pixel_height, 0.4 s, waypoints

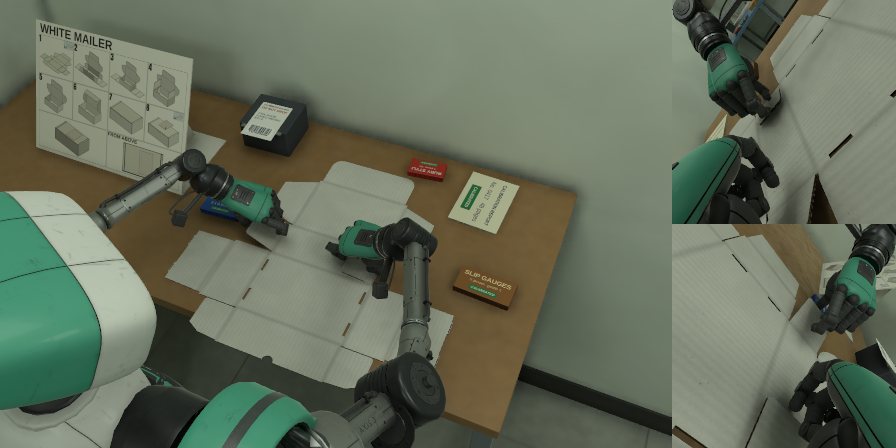R -22 1088 819, -1 96 27, -90 -13 42, 28, tips 16 17 107, 16 76 108, 6 43 74, -10 40 66, -21 39 60. L -201 1076 904, 24 96 16, -90 15 42, 28, tips 16 -17 107, 16 -76 108, 6 -43 74, -10 -40 66, -22 -39 60. Base. Camera 1094, -4 76 65, 100 6 0

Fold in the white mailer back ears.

R357265001500500500503t501496500i500500500m500500500l500499499 L281226045500500500500t500500500i500500499m500500499l500500500 B500500500
